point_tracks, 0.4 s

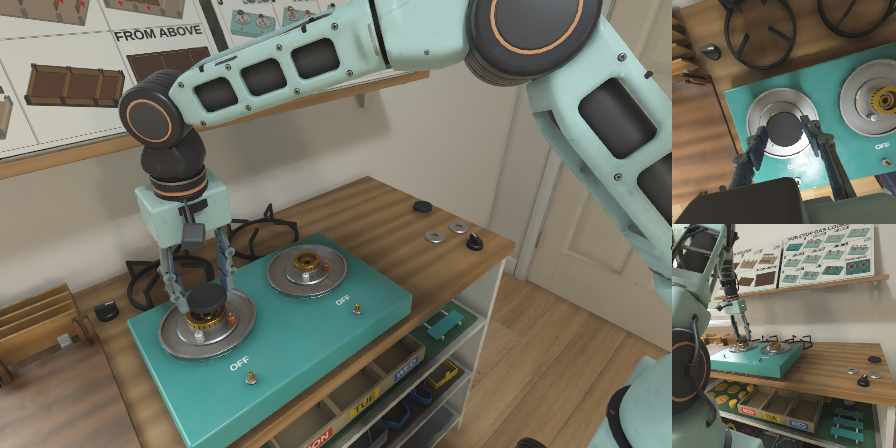R -201 97 578, -6 78 62, 77 -36 53, 59. Base. Camera 1291, -2 -85 -53
0: (189.1, 224.9, 0.503)
1: (177.3, 298.4, 0.557)
2: (226.6, 275.2, 0.599)
base: (0.000, 0.000, 0.000)

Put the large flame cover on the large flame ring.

0: (185.3, 228.0, 0.499)
1: (176.5, 300.2, 0.554)
2: (220.3, 279.7, 0.592)
